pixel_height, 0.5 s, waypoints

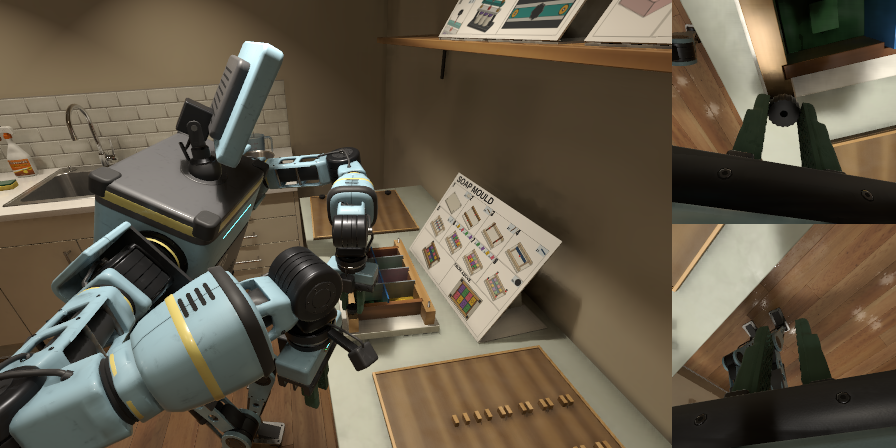R -50 474 328, 0 100 0, -38 0 -92, 22. L 14 576 617, 0 100 0, 93 0 -37, 27. Base. Camera 674, -2 49 87, 100 4 0

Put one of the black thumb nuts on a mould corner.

R316389200500500500500 L352306092500500500473 B500500500
